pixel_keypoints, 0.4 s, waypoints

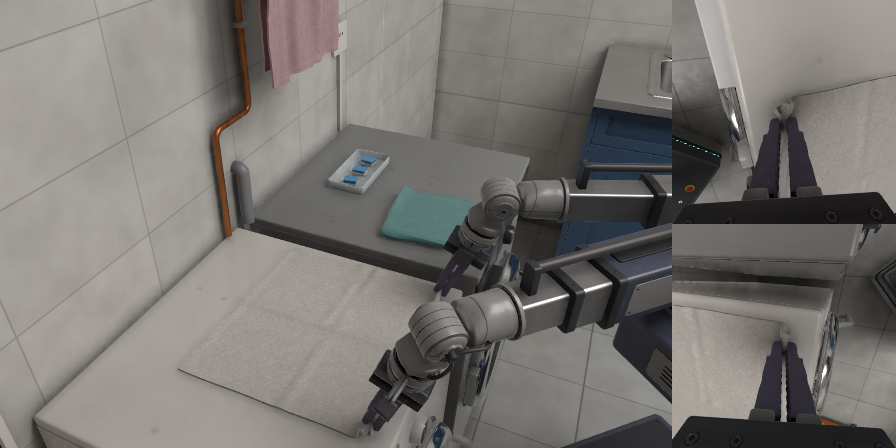R 211 127 1151, -30 71 63, 85 51 -17, 4. L 59 302 896, -30 69 66, -84 -51 15, 8. Camera 1633, -1 -83 -56

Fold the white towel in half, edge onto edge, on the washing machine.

R627514497579554494586564498 L557710492502739491513754498
